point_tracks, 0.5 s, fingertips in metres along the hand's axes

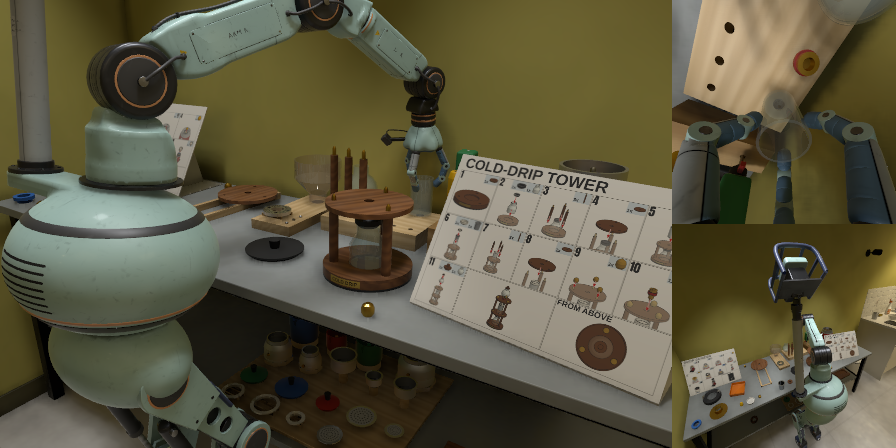R 220 -107 1327, 5 91 42, 54 -38 75, 53, tips 0 -35 146, 29 17 146, -29 17 146. Base. Camera 473, 0 -94 -34
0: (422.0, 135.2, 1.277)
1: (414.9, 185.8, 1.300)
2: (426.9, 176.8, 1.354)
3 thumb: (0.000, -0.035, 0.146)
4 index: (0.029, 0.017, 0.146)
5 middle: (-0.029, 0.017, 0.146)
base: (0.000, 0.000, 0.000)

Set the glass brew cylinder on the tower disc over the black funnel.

0: (423.1, 118.8, 1.263)
1: (417.2, 169.4, 1.291)
2: (426.8, 162.6, 1.334)
3 thumb: (0.000, -0.024, 0.142)
4 index: (0.016, 0.009, 0.141)
5 middle: (-0.016, 0.007, 0.141)
